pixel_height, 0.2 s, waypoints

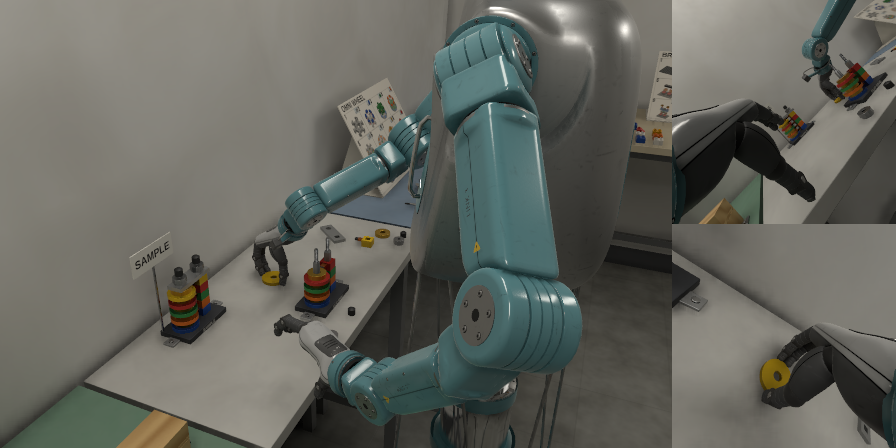R -148 695 1171, 0 100 1, -71 -1 70, 49, tips 15 11 125, 21 74 126, 4 74 126. L -57 628 783, -41 77 49, 49 64 -59, 96, tips 15 12 123, 21 -106 124, 4 -106 125. Base. Camera 710, 0 44 90, 100 0 0

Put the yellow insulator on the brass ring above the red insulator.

R271272017500500500485t500504500i500497500m500498500 L301359082 B500500500
